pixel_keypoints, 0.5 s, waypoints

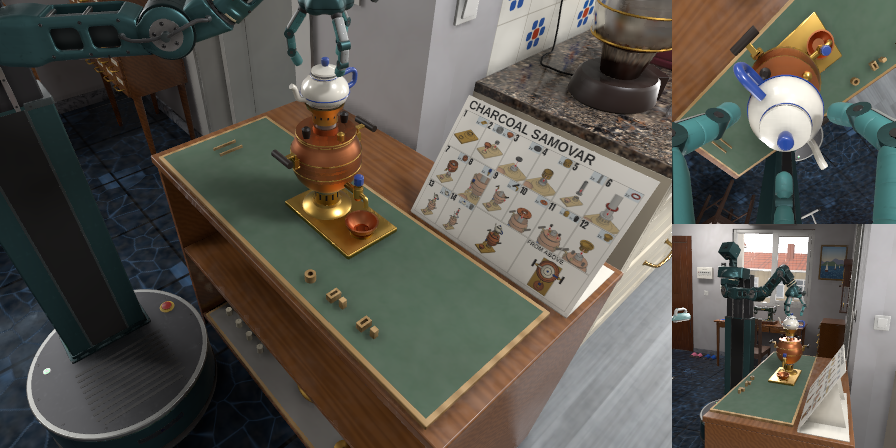R -19 -320 938, -1 74 67, -52 57 -64, 89, tips 0 -53 152, 46 26 152, -46 27 152. Base. Camera 778, 0 -74 -67

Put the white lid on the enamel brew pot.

R485123477502199480467225477t500500500i501501500m499500500 B500500500
